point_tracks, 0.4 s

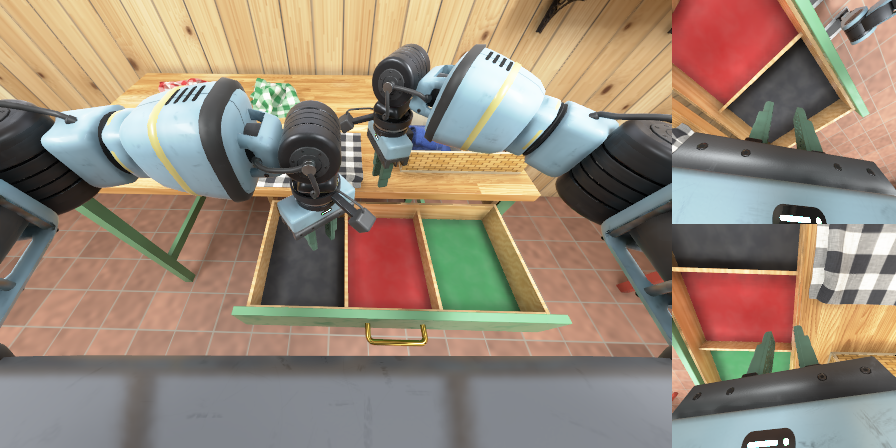R 102 -111 520, 0 57 82, -23 -80 56, 28. L -28 27 430, 0 58 82, -81 48 -33, 30. Base. Head 0 55. Camera 1246, 0 -57 -82
0: (389.0, 127.7, 0.421)
1: (382.6, 182.5, 0.506)
2: (375.6, 168.6, 0.533)
10: (315.9, 194.4, 0.332)
11: (309.4, 243.5, 0.422)
12: (331.0, 230.6, 0.438)
base: (0.000, 0.000, 0.000)
head: (0.001, 0.960)

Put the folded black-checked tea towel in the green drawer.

0: (380.8, 126.6, 0.428)
1: (378.6, 180.2, 0.514)
2: (366.5, 168.0, 0.538)
10: (326.7, 193.4, 0.337)
11: (317.0, 240.9, 0.428)
12: (339.9, 230.9, 0.441)
